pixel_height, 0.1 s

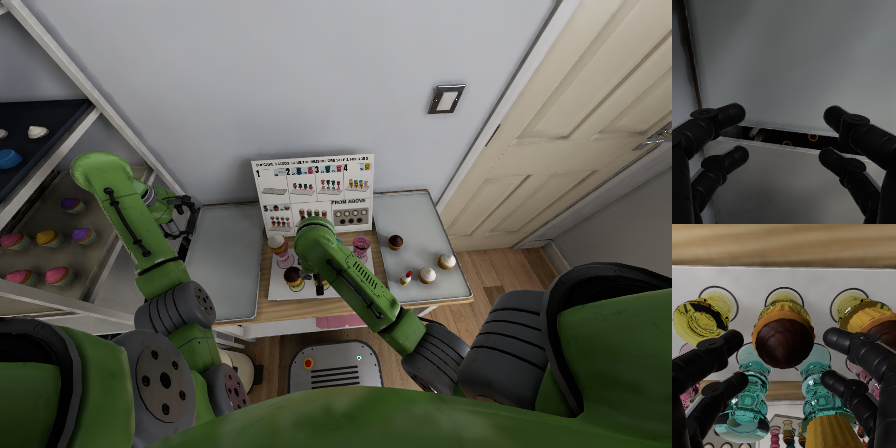R -44 642 253, -1 99 14, -100 0 -9, 57, tips 19 -37 146, 18 37 146, -18 37 147, -18 -37 147. L -449 552 367, -2 98 21, 9 21 -97, 57, tips 18 36 147, 18 -36 147, -18 -36 147, -18 36 147. Base. Camera 781, 0 84 55, 100 0 0

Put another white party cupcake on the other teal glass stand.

R321265162500500500501t500500500i500501500m500500500r500499500 L183221229500500500499i500499499m500500500r500501500 B500500500
